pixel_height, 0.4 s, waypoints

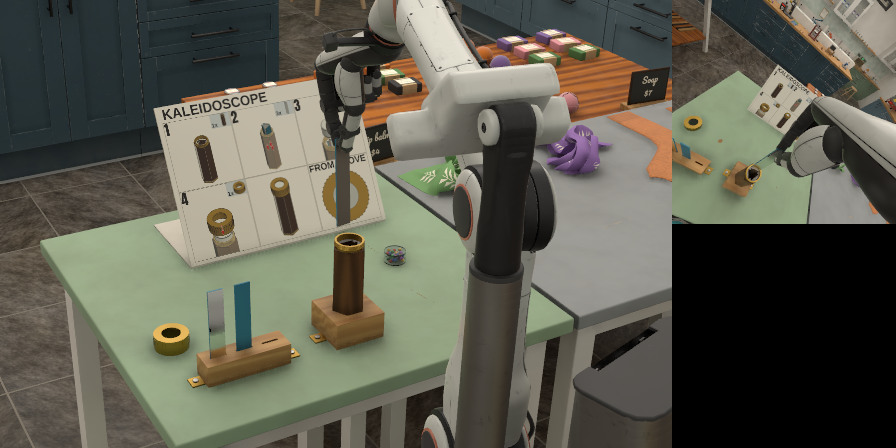R 22 690 1597, 0 100 -1, -49 1 87, 0, tips 20 57 176, 23 76 178, 9 64 89, -15 61 80, -31 59 72. Camera 1043, 1 47 88, 100 -2 0

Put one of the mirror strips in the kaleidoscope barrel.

R348138348500500500501t502513495i503486494m500500500r500500500l501500500
